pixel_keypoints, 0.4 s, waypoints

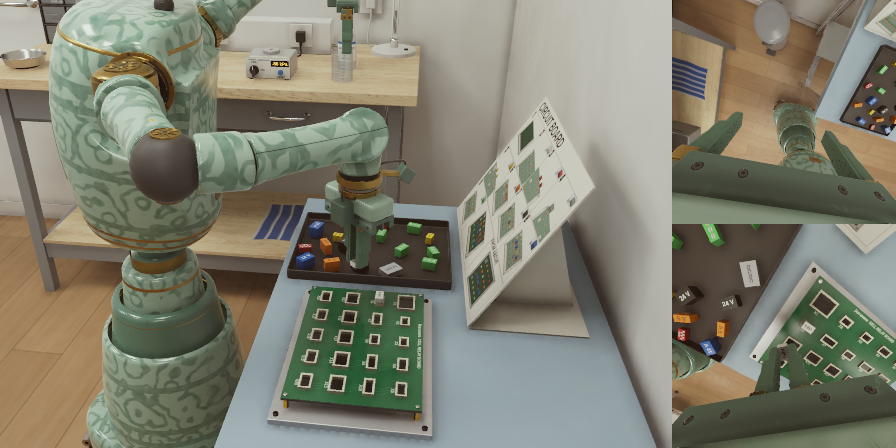R 35 54 1054, 0 88 48, 65 37 -66, 12. L 26 -410 1457, 0 88 48, -4 48 -88, 110. Base. Camera 654, 0 -88 -48

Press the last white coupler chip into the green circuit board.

R536506421528606419540611432 L511147500 B500501500
